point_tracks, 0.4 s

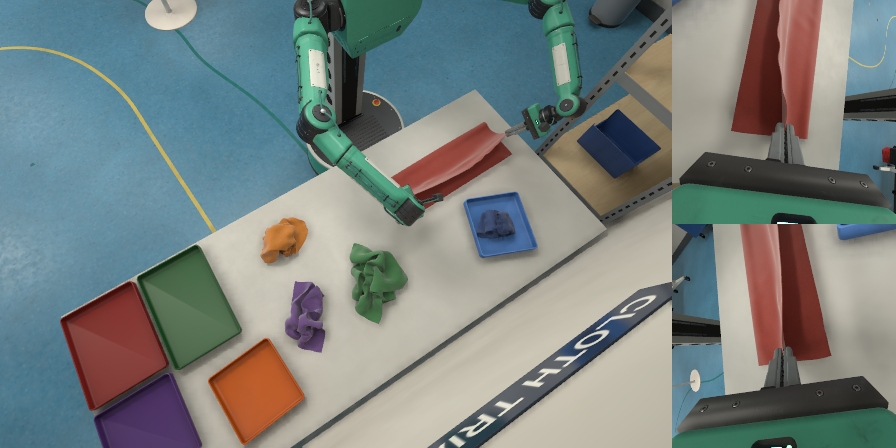R 258 -94 1258, 21 -26 94, 49 86 13, 2. L 647 -341 1345, -59 21 78, -48 -87 -13, 2. Base. Camera 2015, -1 -35 -94
0: (408.5, 203.5, 1.145)
1: (407.7, 193.4, 1.257)
2: (410.5, 198.9, 1.260)
10: (542.2, 117.4, 1.251)
11: (507.5, 128.8, 1.344)
12: (509.9, 134.1, 1.346)
base: (0.000, 0.000, 0.000)

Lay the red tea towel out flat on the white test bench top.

0: (413.2, 216.5, 1.170)
1: (411.7, 205.0, 1.281)
2: (414.1, 209.9, 1.285)
10: (542.5, 130.8, 1.279)
11: (508.2, 140.2, 1.371)
12: (510.5, 145.4, 1.374)
